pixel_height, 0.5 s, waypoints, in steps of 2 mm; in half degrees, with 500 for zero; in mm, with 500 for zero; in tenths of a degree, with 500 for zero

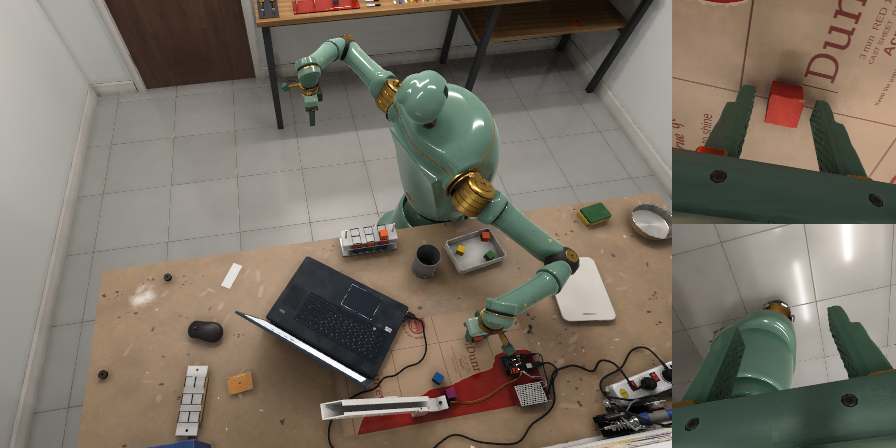R -93 1125 1186, 0 100 0, -16 0 99, 68. L 431 1250 377, 0 100 0, -98 0 -18, 46. Base. Camera 2036, 0 85 53, 100 0 0

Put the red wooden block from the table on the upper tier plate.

R310115455 L476335392500500500460 B500500500
